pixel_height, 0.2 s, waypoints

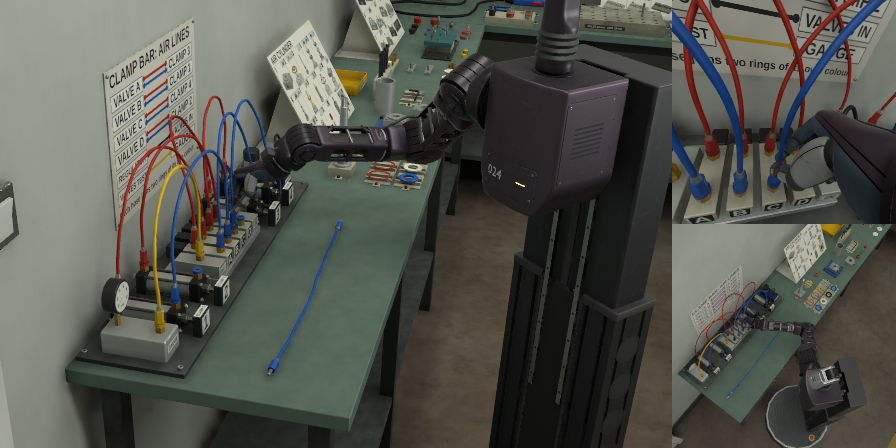R -183 813 1691, -35 86 -36, -73 -1 68, 0, tips 13 33 103, 14 47 104, 5 36 59, -8 33 53, -17 33 47. Base. Camera 924, 1 45 89, 100 -3 0

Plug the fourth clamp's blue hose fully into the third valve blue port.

R233211101500500499501t505533481i506470481m500500497r500500498l500500499 B500500500
